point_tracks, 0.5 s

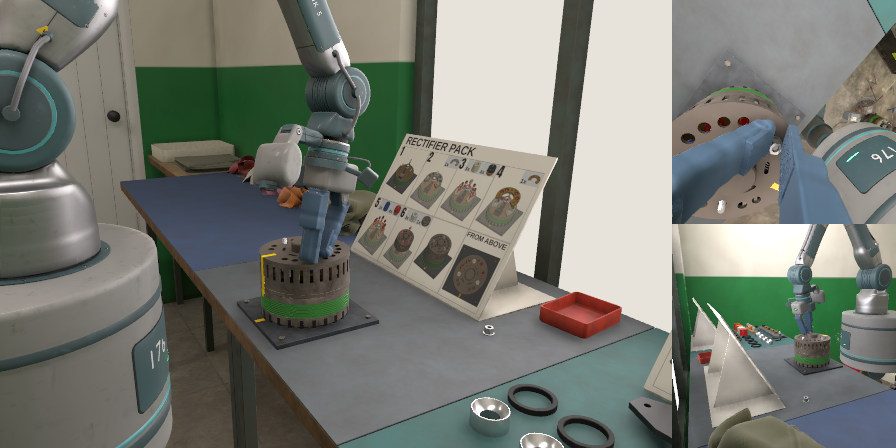R -38 46 824, -16 98 7, -59 -4 -81, 12. Camera 399, 0 -96 -27
0: (322.9, 176.2, 0.816)
1: (316.6, 252.9, 0.837)
2: (303.9, 252.9, 0.811)

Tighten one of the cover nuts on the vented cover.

0: (324.6, 177.2, 0.809)
1: (315.5, 253.7, 0.832)
2: (300.9, 252.7, 0.814)
